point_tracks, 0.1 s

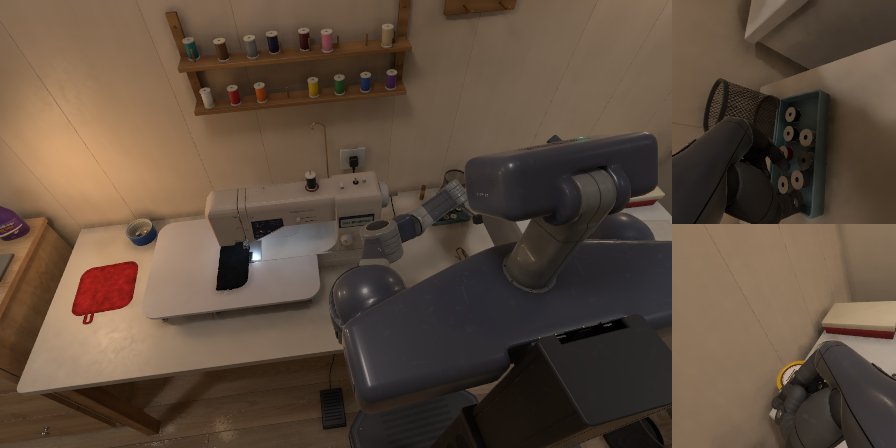R 546 -183 1060, -34 -25 91, 91 -34 25, 0, tips 22 44 80, 17 48 125, 6 44 75, -10 40 66, -22 38 59. L 360 -38 1287, -27 48 83, -63 57 -53, 13, tips 15 -28 125, 15 -67 126, 7 -44 70, -10 -40 64, -21 -40 57. Base. Camera 1749, -4 -64 -77
0: (564.2, 163.1, 0.952)
1: (523.5, 159.8, 1.058)
2: (529.0, 157.7, 1.063)
3: (0.022, 0.044, 0.080)
4: (0.017, 0.048, 0.125)
5: (0.006, 0.044, 0.075)
6: (-0.010, 0.040, 0.066)
7: (-0.022, 0.038, 0.059)
10: (458.0, 193.1, 1.187)
11: (436.7, 214.7, 1.278)
12: (441.2, 209.5, 1.296)
13: (0.015, -0.028, 0.125)
14: (0.015, -0.067, 0.126)
15: (0.007, -0.044, 0.070)
16: (-0.010, -0.040, 0.064)
17: (-0.021, -0.040, 0.057)
base: (0.000, 0.000, 0.000)

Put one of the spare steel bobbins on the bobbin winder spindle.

0: (564.1, 163.2, 0.952)
1: (523.5, 159.8, 1.058)
2: (529.0, 157.7, 1.063)
3: (0.022, 0.045, 0.081)
7: (-0.022, 0.038, 0.060)
10: (458.4, 191.1, 1.181)
11: (437.0, 212.9, 1.273)
12: (441.5, 207.8, 1.290)
13: (0.016, -0.028, 0.125)
14: (0.015, -0.066, 0.126)
15: (0.006, -0.044, 0.071)
16: (-0.010, -0.040, 0.066)
17: (-0.021, -0.040, 0.059)
